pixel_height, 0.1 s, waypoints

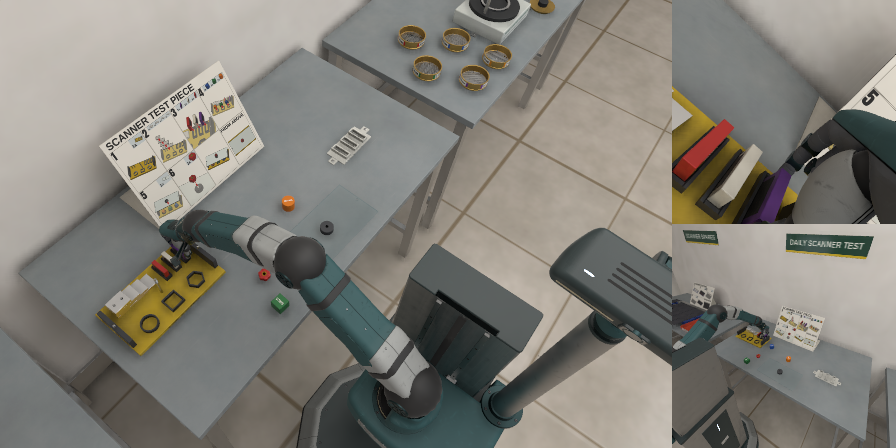R -366 1253 700, 1 100 -1, -79 1 62, 29, tips 15 16 124, 15 76 125, 6 45 63. Base. Camera 1301, 4 85 53, 100 -5 0

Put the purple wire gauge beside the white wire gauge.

R178248047499500500484t501512498i501489499m500500500
